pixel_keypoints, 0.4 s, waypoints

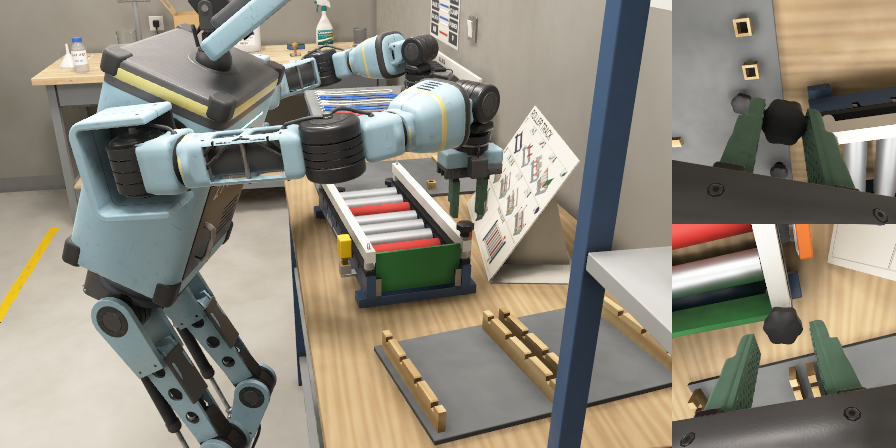R 249 -28 1285, 2 91 40, 97 -12 21, 41. L 212 -237 1740, 3 91 41, -18 41 -89, 31. Base. Camera 682, -2 -91 -41

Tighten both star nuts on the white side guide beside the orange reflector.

R632386500 L563306471563381474560373470 B500500500
